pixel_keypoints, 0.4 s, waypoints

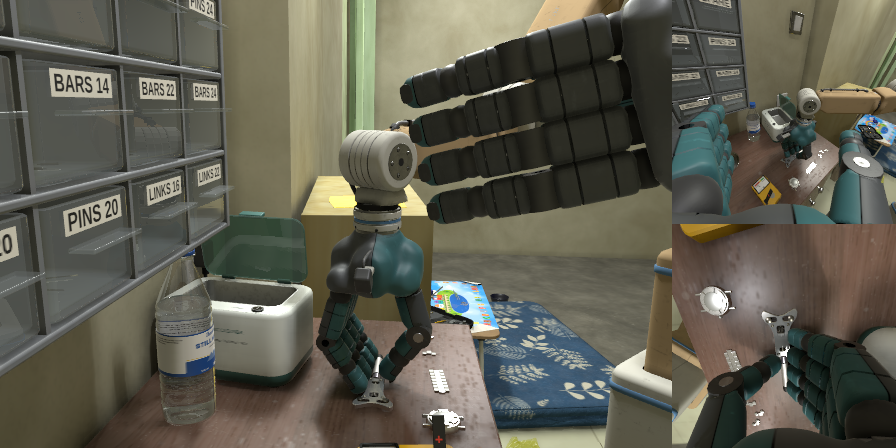R 53 181 747, 1 98 22, -97 -4 22, 7, tips 0 -17 180, 43 15 183, 14 15 183, -14 15 183, -43 15 183. L 146 -77 458, -64 9 76, 73 -24 64, 156, tips 0 97 180, 43 -93 183, 14 -93 183, -14 -93 183, -43 -93 183. Camera 361, 0 -98 -20

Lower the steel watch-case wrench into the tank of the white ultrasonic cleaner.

R540571499546701500532698498t500506500i500494500m500502500r500494500l500494500 L840299499
